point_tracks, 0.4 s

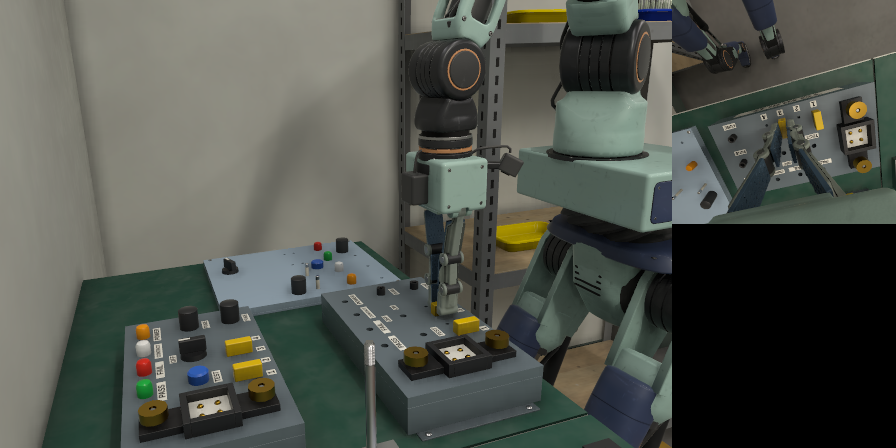R 137 92 719, 4 96 28, 33 25 -91, 11. Base. Camera 348, -3 -96 -28
0: (443.1, 204.2, 0.685)
1: (435.9, 290.4, 0.733)
2: (447.8, 299.2, 0.705)
base: (0.000, 0.000, 0.000)

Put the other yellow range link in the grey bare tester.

0: (443.0, 205.2, 0.685)
1: (433.2, 289.4, 0.739)
2: (450.7, 302.2, 0.698)
